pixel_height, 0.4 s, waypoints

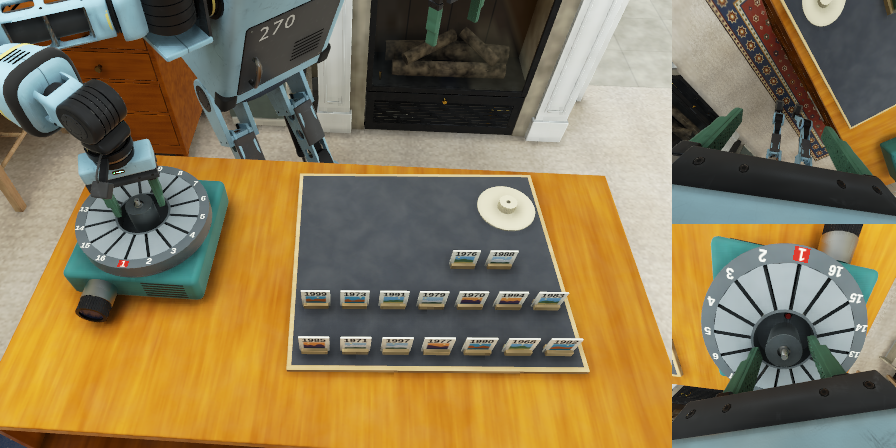R -349 690 568, 1 100 1, -95 1 -32, 64. L 221 534 874, 0 100 0, -75 0 -66, 110. Base. Camera 818, 0 80 60, 100 0 0

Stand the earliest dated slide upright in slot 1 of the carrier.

R128182182500500500500 L452025284 B500500500
